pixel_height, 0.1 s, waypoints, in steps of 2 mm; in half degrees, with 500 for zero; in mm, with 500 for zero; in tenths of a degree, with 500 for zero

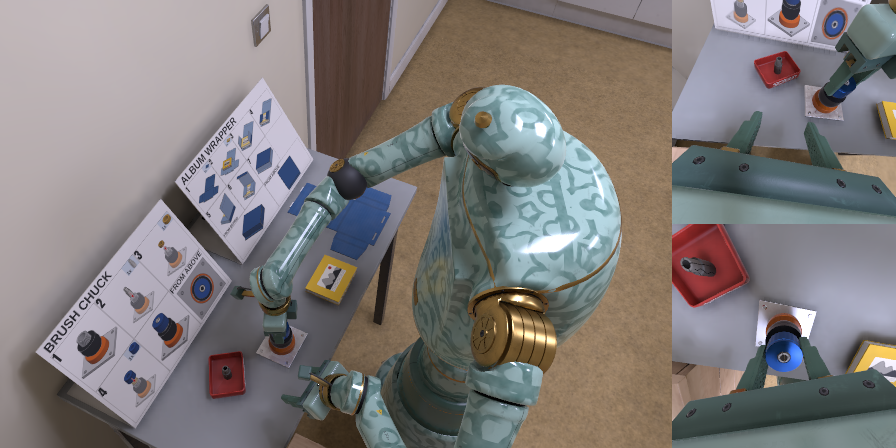R -120 1257 633, 2 100 0, 2 0 100, 43. L -74 1225 484, -62 70 36, 51 1 86, 60. Base. Camera 2137, 1 80 60, 100 -1 0

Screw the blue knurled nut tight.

R279328440503601500490 L295384456499500499500 B500500500
